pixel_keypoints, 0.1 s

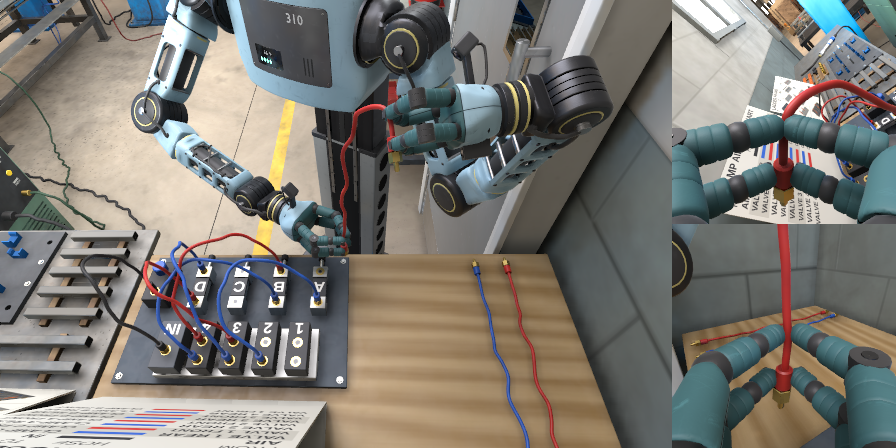R 11 32 743, 83 41 -37, -55 66 -51, 2, tips 18 -6 132, 19 12 132, -19 11 131, -19 -12 131. L 49 -107 452, -98 16 6, 5 -6 100, 0, tips 19 7 108, 19 -7 108, -19 -12 108, -19 11 108. Base. Camera 1591, -6 -64 -77

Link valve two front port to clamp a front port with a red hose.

R453487520502518511498526515t501516491i500478490m500479489r500518491 L638373503535395518536393510t500494495i500510492m500512492r500488492 B500500500
